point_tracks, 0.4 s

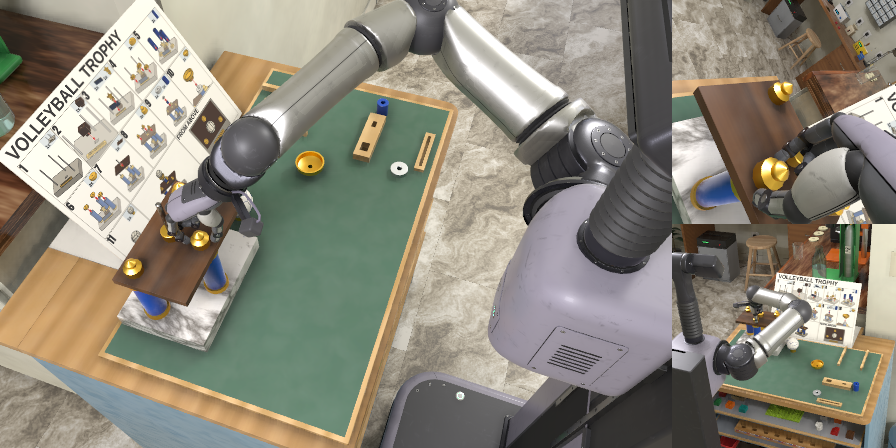R -198 20 819, 1 56 83, -100 4 -2, 17, tips 11 19 104, 13 59 105, 6 36 59, -8 35 53. Base. Camera 866, -1 -56 -83
0: (178.9, 185.6, 0.720)
1: (211.2, 236.2, 0.819)
2: (185.9, 237.2, 0.819)
3: (0.011, 0.019, 0.104)
4: (0.013, 0.059, 0.105)
5: (0.006, 0.036, 0.059)
6: (-0.008, 0.035, 0.053)
base: (0.000, 0.000, 0.000)

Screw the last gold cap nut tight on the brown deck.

0: (178.7, 185.6, 0.720)
1: (206.9, 236.3, 0.819)
2: (189.8, 237.0, 0.819)
3: (-0.003, 0.028, 0.105)
4: (0.027, 0.051, 0.105)
